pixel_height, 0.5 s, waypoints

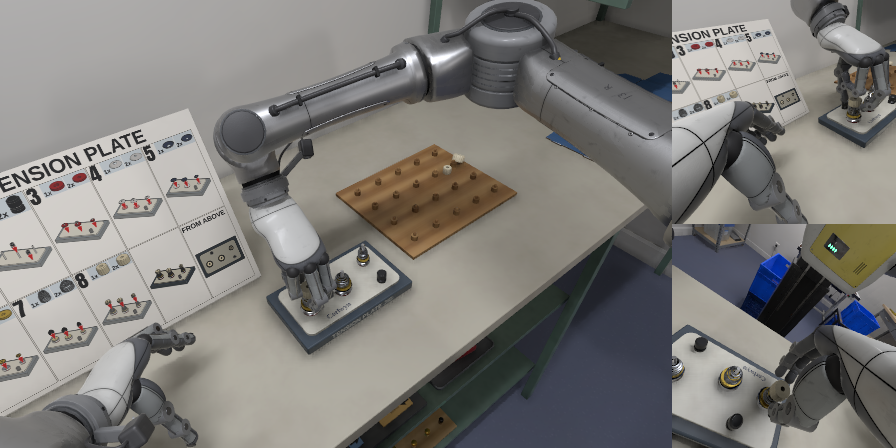R -62 522 427, 0 100 0, 53 0 -85, 34, tips 14 25 134, 26 76 135, 7 76 135, -11 44 71. L -207 523 276, 38 89 26, 31 15 -94, 104, tips 9 10 133, 25 -112 135, 6 -113 135, -11 -113 131. Base. Camera 601, -3 68 73, 100 4 0

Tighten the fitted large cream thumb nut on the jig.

R307286079500500500484t501507500i500491500m500490500r500500500 L186384078500500500500 B500500500
